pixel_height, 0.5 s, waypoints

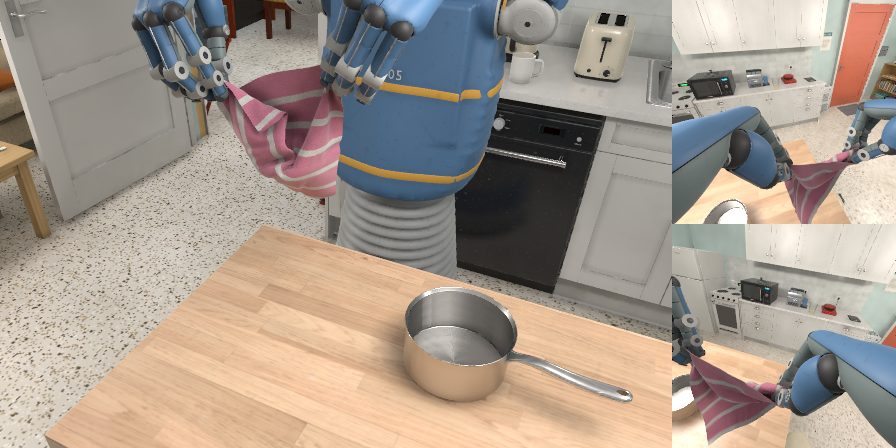R -191 333 882, 34 93 -17, -44 -1 -90, 0, tips 25 64 198, 36 85 201, 7 79 199, -22 81 194. L 9 283 803, -42 88 21, 44 0 90, 0, tips 26 -67 198, 36 -87 202, 8 -81 199, -22 -81 194. Camera 737, 0 57 82, 100 -1 0

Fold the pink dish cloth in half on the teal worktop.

R216084403500500500500t501493498i501510499m500520501r500514500 L340071454500500500500t505467487i500525491m501507497r500500500
